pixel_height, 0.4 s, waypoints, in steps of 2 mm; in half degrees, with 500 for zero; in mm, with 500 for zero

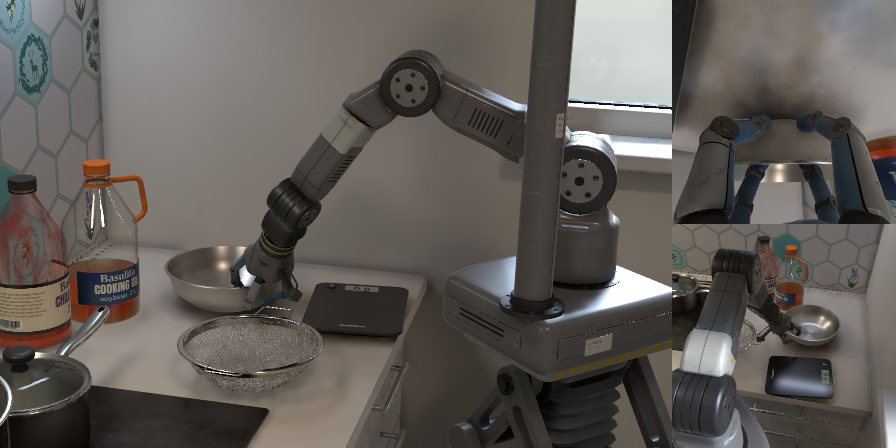R -123 690 1789, -30 83 46, -91 -40 13, 36, tips 0 -25 123, 25 0 123, 0 25 123, -25 0 123. Camera 1587, 1 30 95, 100 -2 0

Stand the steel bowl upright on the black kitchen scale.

R254292448500500500485t500508500i492500500m500492500r508500500
